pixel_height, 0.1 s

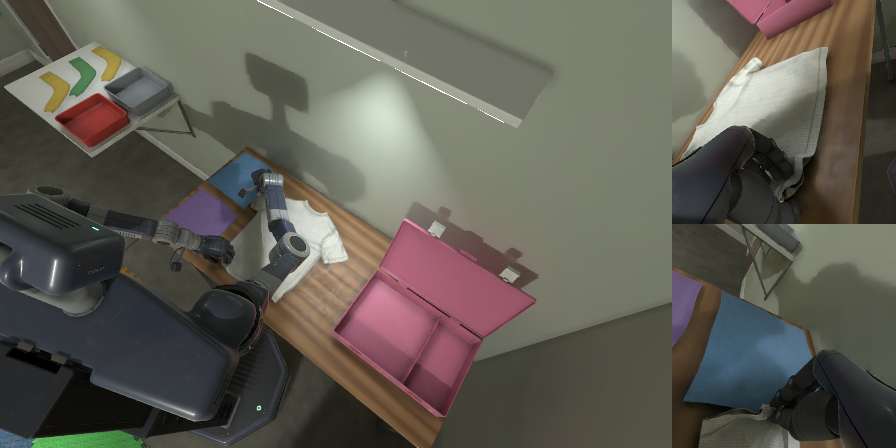R -244 1113 779, -4 100 8, -48 -9 87, 0, tips 14 42 125, 22 52 126, 4 51 126, -13 47 121, -27 49 109. L -357 1139 477, 3 100 0, -99 3 -10, 27, tips 15 -26 124, 21 -68 125, 4 -68 125, -12 -68 121, -27 -70 109. Base. Camera 1161, 5 87 49, 100 -6 0

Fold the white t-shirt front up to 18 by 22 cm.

Rt505537480i497478490m500490495r500501500l500501500 L220259022500501500501t500501500i500500500m500500500r500500500l500500500
